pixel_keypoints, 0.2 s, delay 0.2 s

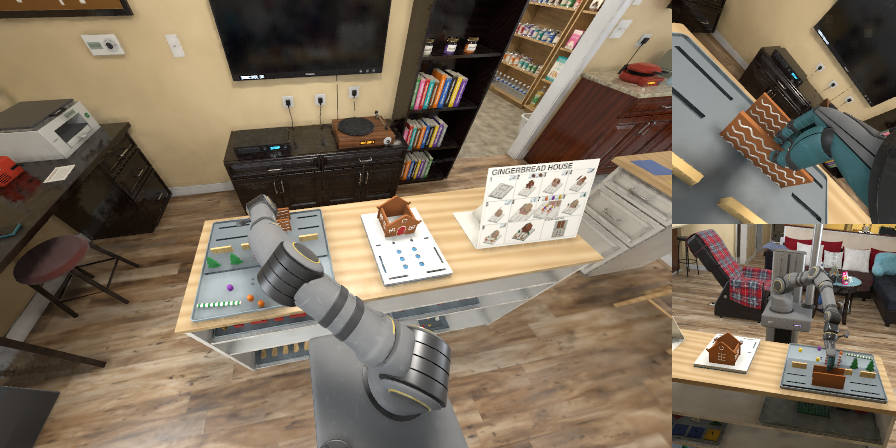R -243 -9 843, -1 62 79, -17 -78 60, 6, tips 12 31 105, 20 47 106, 5 51 105. Base. Camera 1554, 0 -65 -76

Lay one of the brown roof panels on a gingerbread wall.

R427460497435496501435492493t500500500i499499500m500492500 B500500500
